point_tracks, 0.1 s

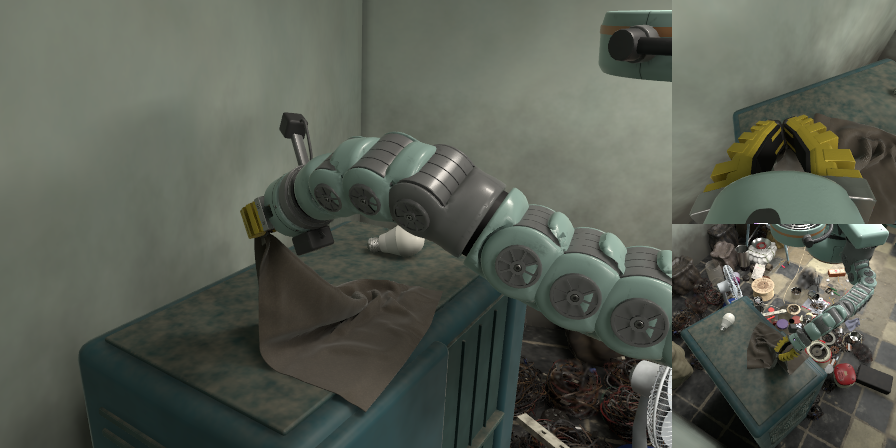R -87 -5 736, -54 22 81, 78 -23 58, 2. Camera 427, 0 -94 -34
0: (314.3, 193.3, 0.639)
1: (256.8, 221.2, 0.730)
2: (271.9, 217.2, 0.742)

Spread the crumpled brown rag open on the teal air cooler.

0: (306.1, 207.0, 0.663)
1: (242.7, 231.7, 0.746)
2: (258.7, 226.7, 0.762)
